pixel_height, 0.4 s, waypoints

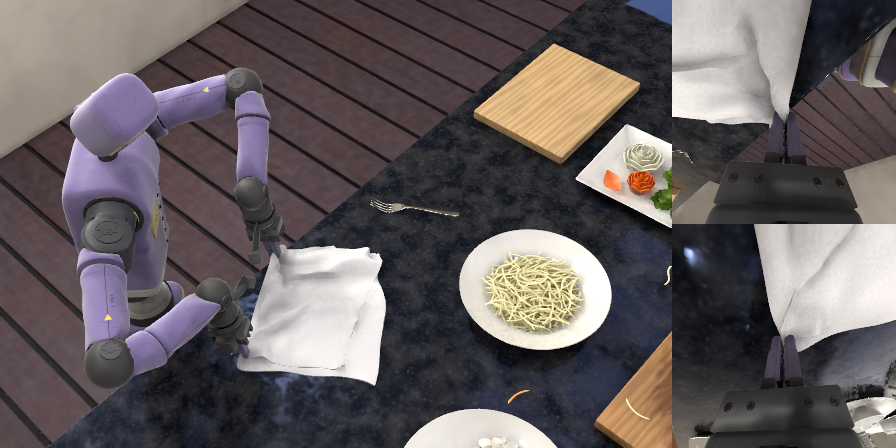R -272 1412 910, 14 99 -3, 97 -14 -20, 2. L -221 1413 1157, 14 99 -3, -97 14 20, 2. Camera 1440, -5 75 65, 100 6 0

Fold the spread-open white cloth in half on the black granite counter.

R242350028500500499502 L274250027500500500498
